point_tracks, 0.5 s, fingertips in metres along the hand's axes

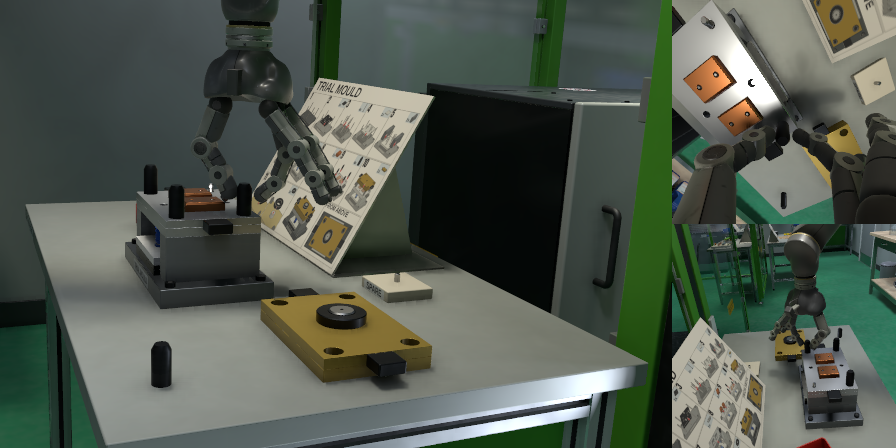R -118 -51 1073, -5 97 22, 98 9 -19, 22, tips 0 -24 176, 30 110 168, 0 22 178, -30 109 168. Camera 340, 5 -97 -22
0: (247.1, 92.0, 1.047)
1: (229.8, 183.0, 1.077)
2: (260.4, 185.5, 1.069)
3 thumb: (0.000, -0.024, 0.176)
4 index: (0.030, 0.110, 0.168)
5 middle: (0.000, 0.022, 0.178)
6 ring: (-0.030, 0.109, 0.168)

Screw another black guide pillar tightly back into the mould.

0: (247.3, 92.3, 1.046)
1: (228.7, 184.1, 1.069)
2: (261.0, 184.8, 1.077)
4 index: (0.030, 0.111, 0.168)
5 middle: (0.000, 0.021, 0.178)
6 ring: (-0.030, 0.111, 0.167)
